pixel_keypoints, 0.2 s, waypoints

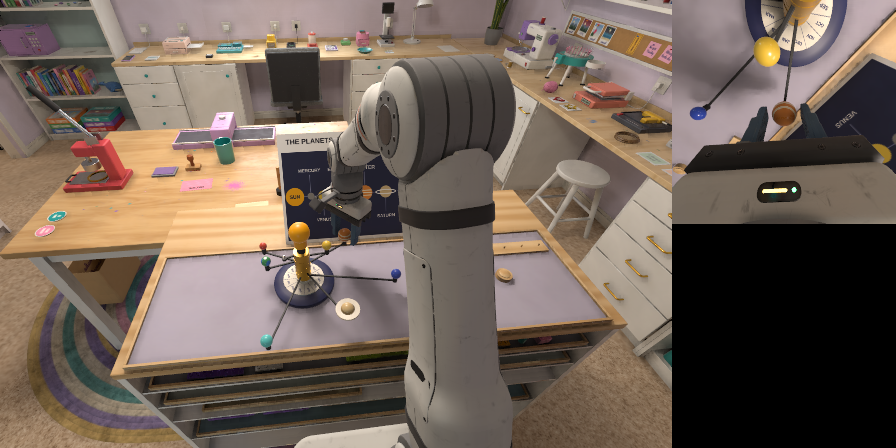R 23 26 793, 0 74 67, -76 -44 48, 46. Base. Camera 658, 0 -74 -67

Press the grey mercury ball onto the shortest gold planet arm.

R509453493519521493498503494 B500500500
